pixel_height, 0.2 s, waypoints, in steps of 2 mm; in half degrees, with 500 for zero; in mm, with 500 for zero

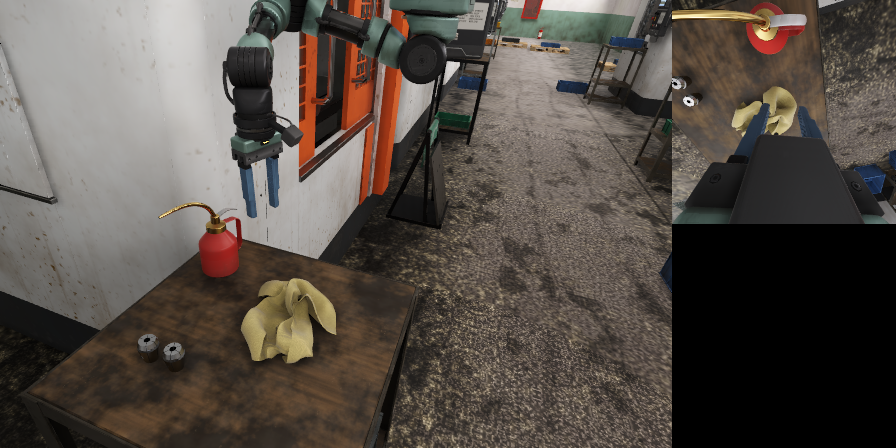R -118 349 648, 3 100 3, 65 -4 76, 42. Camera 1412, 3 51 86, 100 -5 0

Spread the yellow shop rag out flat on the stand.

R261229513501531500500
